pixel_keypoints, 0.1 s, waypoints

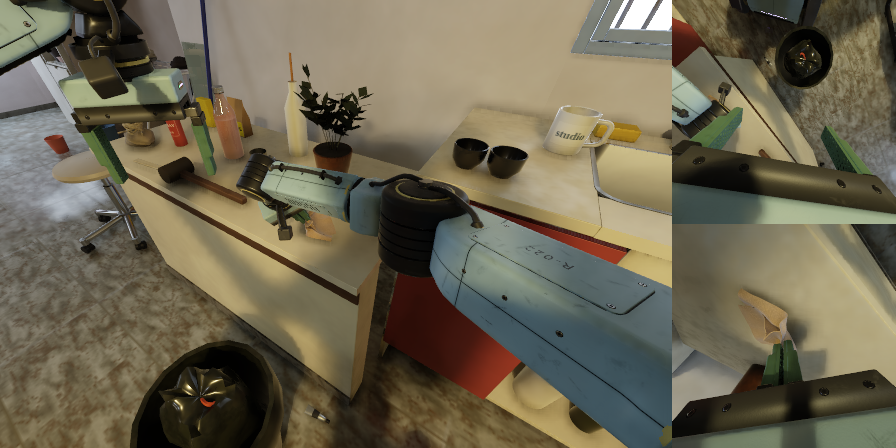R -80 -17 681, 26 31 91, -88 47 9, 2. L -242 -78 386, 0 77 64, -98 13 -15, 110. Camera 1220, 0 -77 -64

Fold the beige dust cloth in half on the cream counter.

R447459505470484507461493505 L288276500
